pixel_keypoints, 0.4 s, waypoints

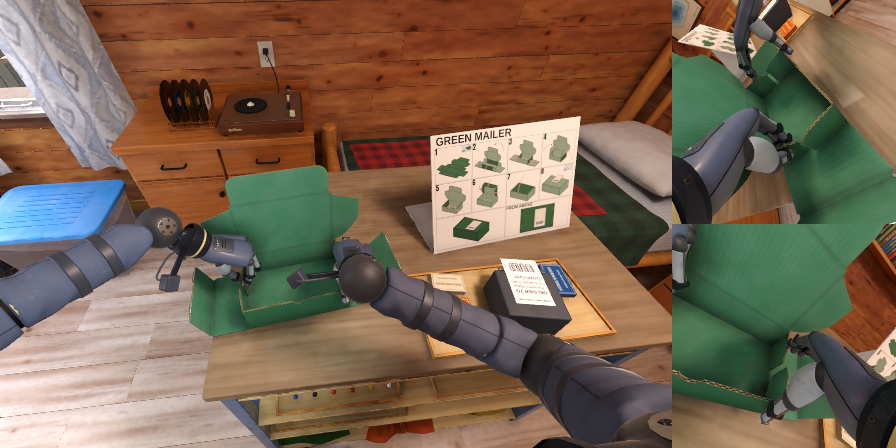R 16 112 677, -1 58 81, -7 -81 58, 96, tips 15 -13 123, 21 107 123, 4 107 126, -13 107 122, -28 104 102. L -209 124 692, -1 63 78, -98 16 -14, 0, tips 16 -40 124, 26 -51 125, 7 -51 124, -10 -43 55, -22 -42 51. Base. Head -12 46. Camera 632, 0 -70 -72

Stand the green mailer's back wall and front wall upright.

R507526526508609507504543518t501503500i500498501m500500500r500500500l500500500 L396539517404584512412582513t503469485i493515492m497513493r500501501l500500500 B500500500
